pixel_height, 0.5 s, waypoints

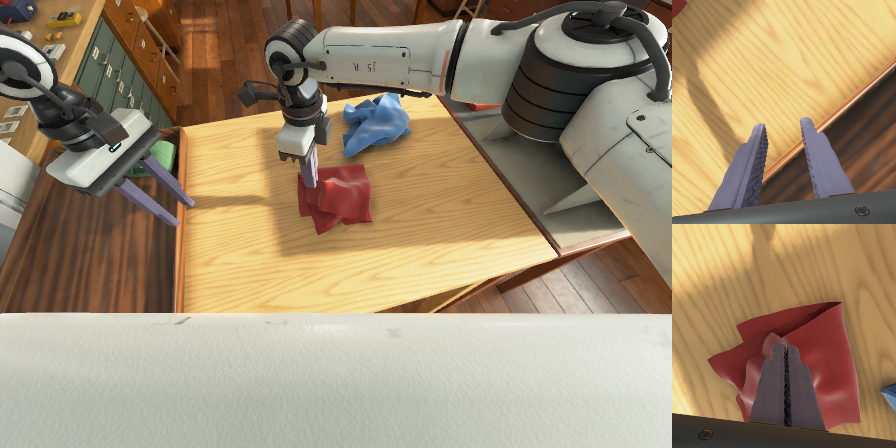R -55 439 367, 0 100 0, 26 -1 97, 2. L -294 399 261, 17 98 -6, -32 0 -95, 35. Base. Head 0 60. Camera 506, 0 87 50, 100 0 0

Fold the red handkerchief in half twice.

R328170107500537499502 L177209107500500500500 B501500500 E500499
